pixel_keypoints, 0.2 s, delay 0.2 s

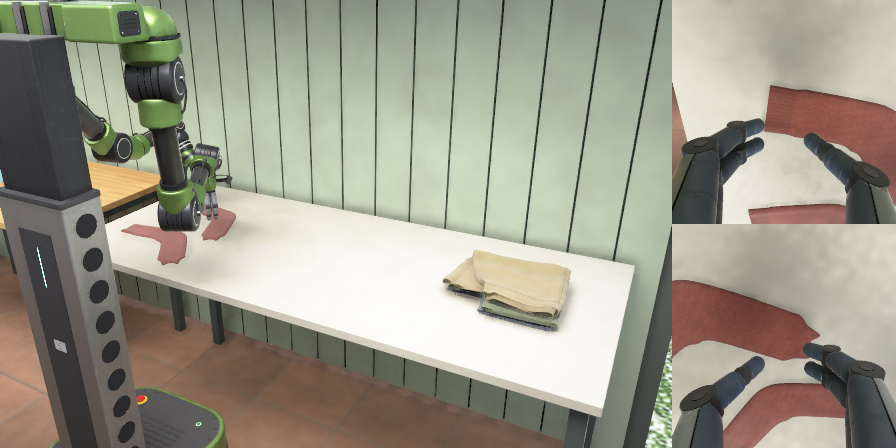R -438 -41 2082, 2 92 39, 32 36 -87, 42, tips 0 -30 146, 12 29 147, -12 29 147. L -562 -145 2333, 2 92 39, 84 20 -51, 42, tips 0 30 145, 12 -29 147, -12 -29 147. Base. Camera 856, -2 -92 -39

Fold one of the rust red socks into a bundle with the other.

R372450508375492510377503506t500499500i500501500m500501500 L354414507364460506351455508t500500500i500500500m500500500 B500500500
